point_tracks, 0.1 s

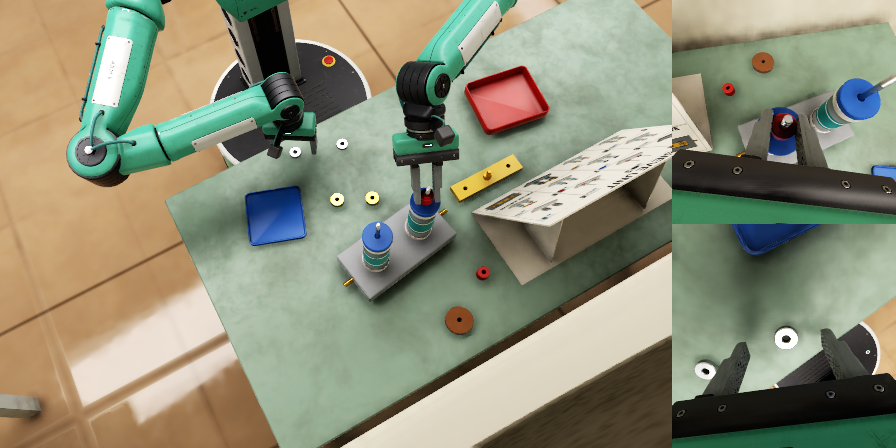R -96 -179 1279, 5 36 93, -100 -5 7, 78. L 169 -53 1018, 11 89 45, -99 11 1, 25. Base. Camera 1155, -5 -36 -93
0: (287.5, 119.2, 1.167)
1: (314.9, 147.5, 1.275)
2: (273.4, 145.7, 1.282)
10: (423.8, 132.8, 0.964)
11: (414.0, 196.1, 1.018)
12: (437.8, 193.4, 1.018)
base: (0.000, 0.000, 0.000)

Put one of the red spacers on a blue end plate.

0: (287.5, 119.1, 1.167)
1: (314.8, 147.5, 1.275)
2: (273.4, 145.7, 1.282)
10: (423.4, 134.5, 0.970)
11: (420.1, 196.6, 1.024)
12: (430.8, 195.4, 1.024)
